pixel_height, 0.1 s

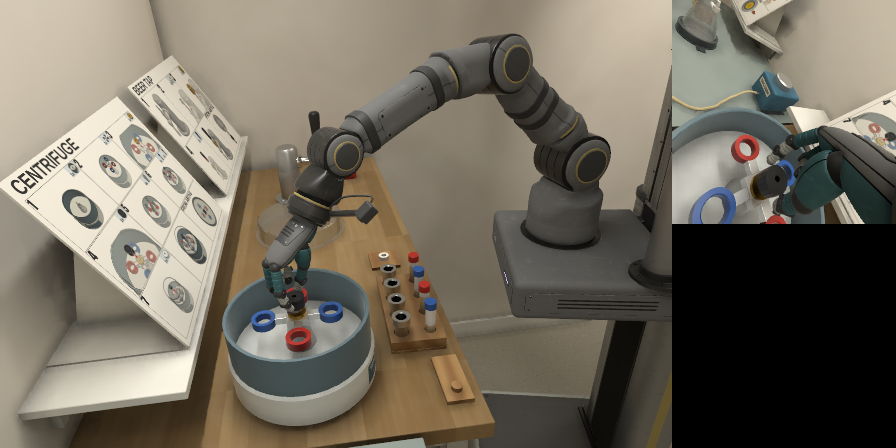R -99 415 565, 0 100 0, -80 0 -59, 12, tips -2 22 104, 28 55 106, 6 38 59. Base. Camera 563, -4 47 88, 100 9 0

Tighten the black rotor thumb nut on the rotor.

R292295148500500500488t506509500i496491498m500500499 B500500500
